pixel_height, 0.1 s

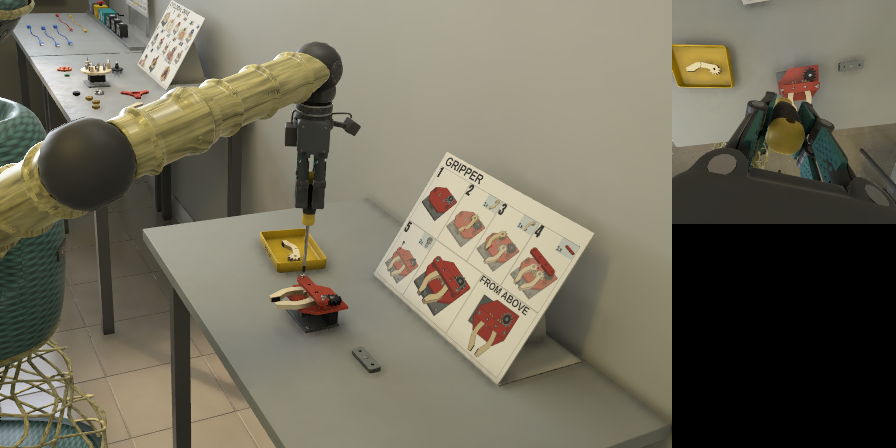R -12 526 1293, 0 100 0, 6 0 -100, 31. Base. Camera 769, 3 41 91, 100 -7 0

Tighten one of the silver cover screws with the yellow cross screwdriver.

R309197235500489500469 B500500500
